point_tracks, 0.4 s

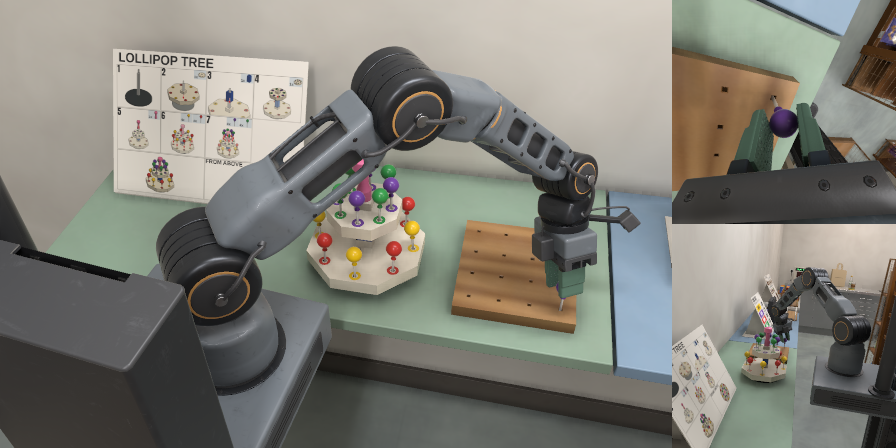R 365 94 1075, 14 90 41, 23 38 -90, 27. Base. Camera 894, -6 -74 -67
0: (563.6, 213.9, 1.025)
1: (555.7, 275.3, 1.096)
2: (571.5, 288.7, 1.054)
base: (0.000, 0.000, 0.000)

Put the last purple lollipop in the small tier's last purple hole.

0: (563.9, 211.0, 1.022)
1: (557.0, 273.7, 1.090)
2: (570.8, 285.2, 1.053)
